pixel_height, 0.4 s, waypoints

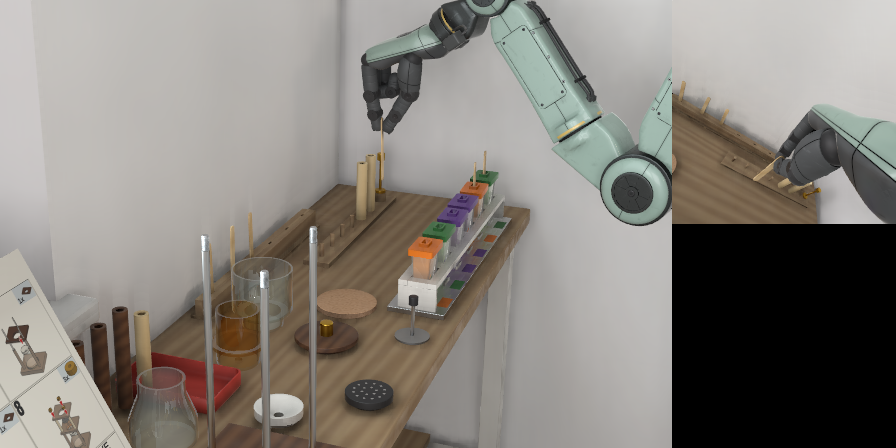R 77 455 1649, -13 99 10, -89 -16 43, 0, tips 20 47 148, 23 62 150, 8 54 76, -14 51 67. Base. Camera 681, 0 35 94, 100 -1 0

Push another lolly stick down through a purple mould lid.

R468128209500500499500t504514495i502485494m500499501r500499501 B500500500
